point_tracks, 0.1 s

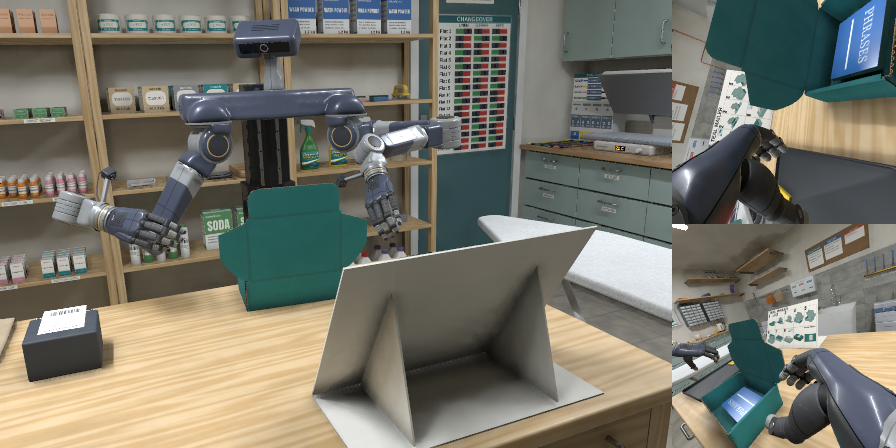R -363 22 1225, 80 39 46, 52 -7 -85, 50, tips 15 14 124, 21 79 126, 4 79 126, -12 80 122, -28 81 110. L 135 16 1354, 47 88 3, 33 -20 92, 79, tips 15 7 124, 21 -87 126, 4 -87 125, -12 -88 121, -27 -88 110. Base. Camera 1347, -3 -97 -25
0: (121.1, 211.9, 1.169)
1: (169.3, 233.9, 1.255)
2: (177.8, 232.1, 1.195)
3: (0.015, 0.014, 0.124)
4: (0.021, 0.079, 0.126)
5: (0.004, 0.079, 0.126)
6: (-0.012, 0.080, 0.122)
7: (-0.028, 0.081, 0.110)
10: (366.8, 186.7, 1.351)
11: (394.1, 225.2, 1.400)
12: (384.7, 233.8, 1.309)
13: (0.015, 0.007, 0.124)
14: (0.021, -0.087, 0.126)
15: (0.004, -0.087, 0.125)
16: (-0.012, -0.088, 0.121)
17: (-0.027, -0.088, 0.110)
base: (0.000, 0.000, 0.000)

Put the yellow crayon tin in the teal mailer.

0: (121.1, 212.1, 1.169)
1: (169.3, 234.0, 1.254)
2: (177.9, 232.3, 1.195)
7: (-0.028, 0.082, 0.109)
10: (388.0, 187.7, 1.333)
11: (415.7, 228.2, 1.369)
12: (402.9, 235.9, 1.291)
13: (0.015, 0.000, 0.125)
17: (-0.027, -0.090, 0.110)
